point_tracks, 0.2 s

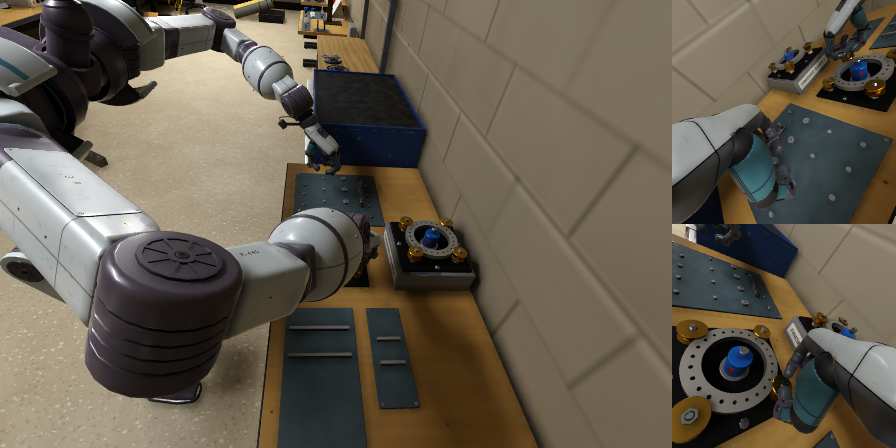R 63 119 931, -9 75 66, 64 -46 61, 6, tips 24 39 133, 26 77 135, 9 54 92. L -47 -185 1179, -8 74 66, -92 -31 23, 9, tips 24 -37 133, 27 -79 135, 8 -54 93. Base. Camera 1554, 8 -74 -66
0: (363.7, 234.4, 0.853)
1: (354.6, 267.7, 0.923)
2: (360.2, 262.8, 0.939)
3: (0.024, 0.039, 0.133)
4: (0.026, 0.077, 0.135)
5: (0.009, 0.054, 0.092)
10: (323.9, 140.7, 1.099)
11: (318.2, 170.1, 1.182)
12: (325.6, 172.3, 1.175)
13: (0.024, -0.037, 0.133)
14: (0.027, -0.079, 0.135)
15: (0.008, -0.054, 0.093)
base: (0.000, 0.000, 0.000)

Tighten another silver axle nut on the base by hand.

0: (364.6, 234.4, 0.852)
1: (356.2, 268.0, 0.922)
2: (360.1, 262.2, 0.940)
4: (0.026, 0.076, 0.135)
5: (0.009, 0.055, 0.093)
10: (323.9, 140.7, 1.099)
11: (318.2, 170.1, 1.182)
12: (325.6, 172.3, 1.176)
